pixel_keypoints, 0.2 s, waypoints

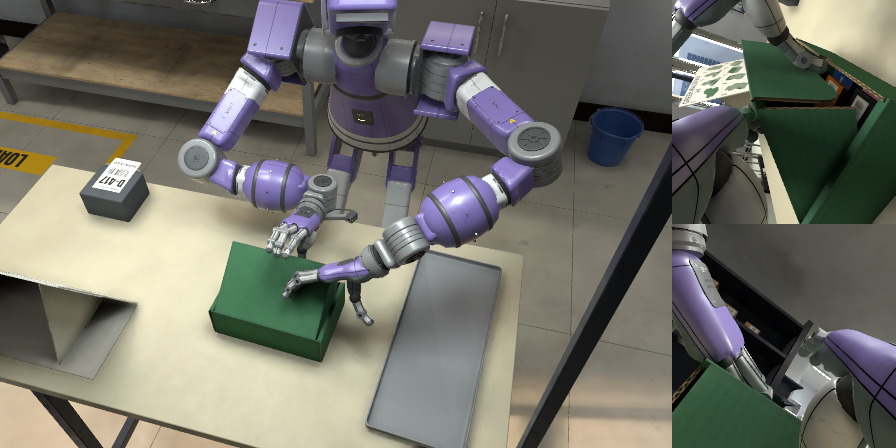R -89 91 1209, -28 94 -21, -17 -26 -95, 96, tips 15 -37 105, 21 129 107, 4 130 108, -13 131 104. L -17 174 1192, -27 93 27, 93 32 -19, 96, tips 15 36 107, 19 -130 107, 4 -130 108, -12 -131 105. Base. Camera 1916, -2 -67 -74

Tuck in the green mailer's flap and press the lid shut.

R472483500461575499448558499t500502502i500500500m500500500r500499501 L509546514517644507466615507t500500500i503500501m500500500r500500500 B500500500
